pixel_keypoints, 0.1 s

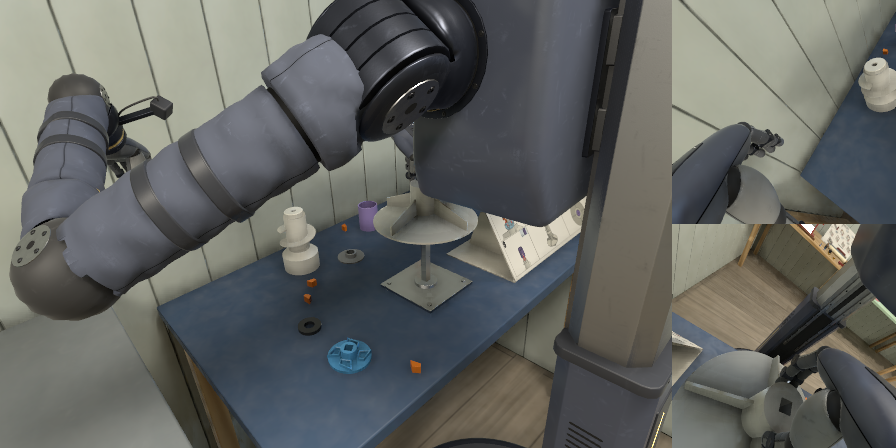R 185 -78 878, 10 89 44, 56 31 -77, 48, tips 14 12 124, 24 75 125, 7 76 125, -10 43 56, -22 41 51. L -339 -43 767, 11 89 44, 19 42 -89, 96, tips 15 12 123, 21 -106 124, 4 -106 125, -13 -107 122, -28 -104 102. Base. Camera 587, -11 -89 -44

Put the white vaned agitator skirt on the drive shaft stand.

R587361502578442496597451509t503528495i498486497m500486496r500499500l501499501 L292367500 B500500500
